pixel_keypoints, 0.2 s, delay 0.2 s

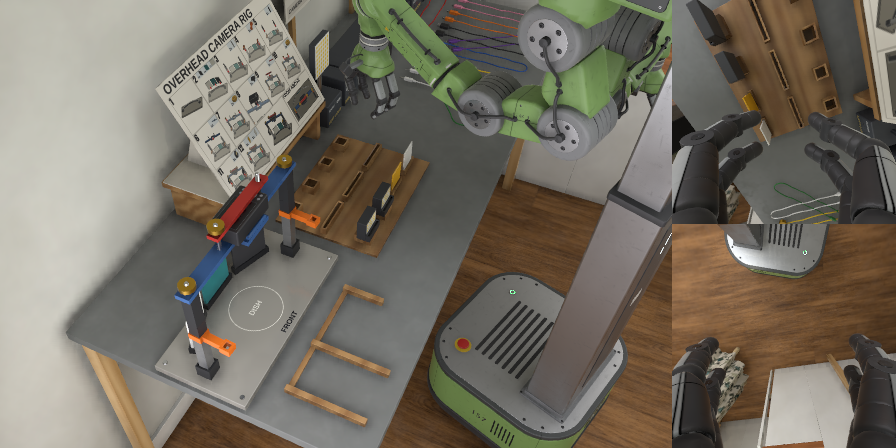R 743 -277 1708, 0 68 73, -84 -40 37, 126, tips 18 -74 147, 18 74 147, -18 74 147, -18 -74 147. L 77 -269 1494, -1 69 73, -66 -55 51, 46, tips 18 31 147, 18 -31 147, -18 -30 146, -18 31 146. Base. Camera 1133, 0 -68 -73

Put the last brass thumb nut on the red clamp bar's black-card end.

R805277500818351500761322500m500500500r500500500 L574248552557304549581324551t500500499i500500500m500500500r500500500 B500500500
